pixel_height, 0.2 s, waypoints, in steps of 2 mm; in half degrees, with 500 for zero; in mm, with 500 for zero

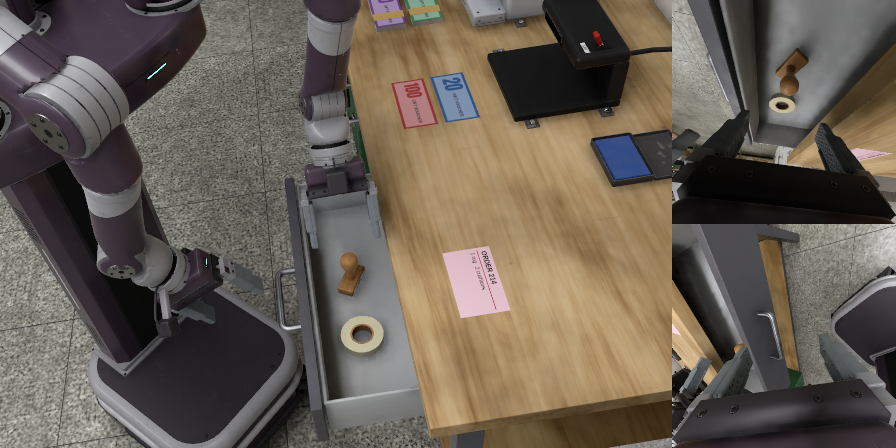R -256 960 690, 50 84 19, -84 53 -12, 94. L -71 937 794, 8 83 -55, 99 -1 14, 92. Camera 1771, -7 75 66, 100 9 0

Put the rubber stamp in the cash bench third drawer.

R231298406500500500500 L341210440500501500502
